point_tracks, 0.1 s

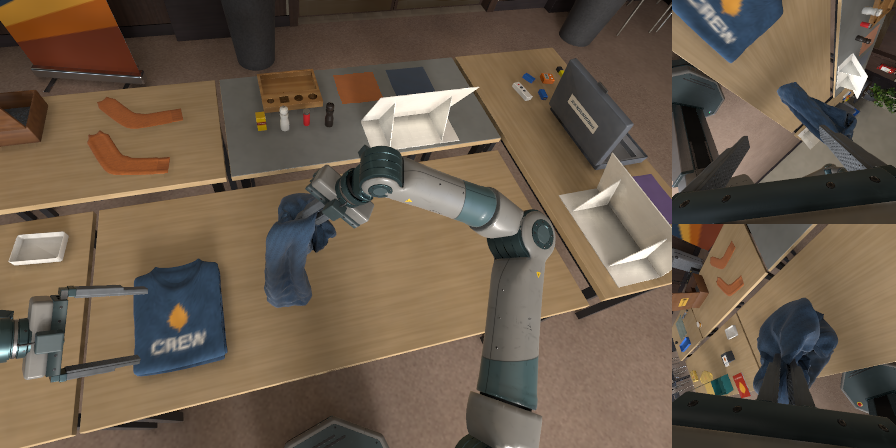R -71 -9 804, -57 31 76, 74 59 32, 12. L -398 202 713, 70 8 71, 11 -99 0, 128. Base. Camera 1253, 7 -50 -86
0: (333.8, 200.0, 0.712)
1: (297.9, 214.6, 0.798)
2: (309.1, 223.2, 0.809)
10: (60.0, 332.7, 0.628)
11: (139.2, 287.4, 0.712)
12: (131.0, 361.2, 0.713)
base: (0.000, 0.000, 0.000)

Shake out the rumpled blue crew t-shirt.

0: (341.2, 188.0, 0.682)
1: (300.8, 202.9, 0.765)
2: (309.7, 210.7, 0.775)
10: (62.4, 343.7, 0.641)
11: (135.6, 291.7, 0.720)
12: (139.6, 366.1, 0.714)
